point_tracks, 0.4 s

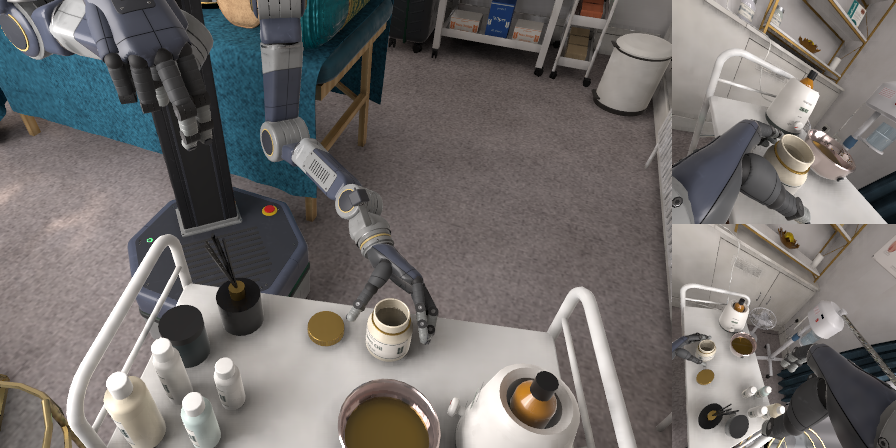R -166 -116 515, -1 72 69, 57 57 -59, 80, tips 15 -1 125, 24 94 125, 7 94 126, -10 40 66, -22 40 59. L 83 158 777, -30 87 -39, -93 -18 31, 96, tips 15 13 123, 21 -106 124, 3 -106 126, -12 -107 122, -28 -104 102. Camera 1287, 1 -72 -69
0: (147.3, -7.2, 0.432)
1: (159.2, 92.6, 0.544)
2: (195.9, 134.6, 0.486)
3: (0.015, -0.001, 0.125)
4: (0.024, 0.094, 0.125)
5: (0.007, 0.094, 0.126)
6: (-0.010, 0.040, 0.066)
7: (-0.022, 0.040, 0.059)
10: (405.9, 255.0, 0.824)
11: (352.7, 314.0, 0.795)
12: (423.4, 332.2, 0.759)
13: (0.015, 0.013, 0.123)
14: (0.021, -0.106, 0.124)
15: (0.003, -0.106, 0.126)
16: (-0.012, -0.107, 0.122)
17: (-0.028, -0.104, 0.102)

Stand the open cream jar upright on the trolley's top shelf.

0: (147.4, -7.4, 0.432)
1: (159.3, 92.4, 0.544)
2: (196.0, 134.3, 0.486)
7: (-0.021, 0.040, 0.059)
10: (411.9, 237.2, 0.846)
11: (360.3, 293.9, 0.818)
12: (429.3, 310.7, 0.781)
15: (0.004, -0.106, 0.125)
17: (-0.028, -0.105, 0.103)
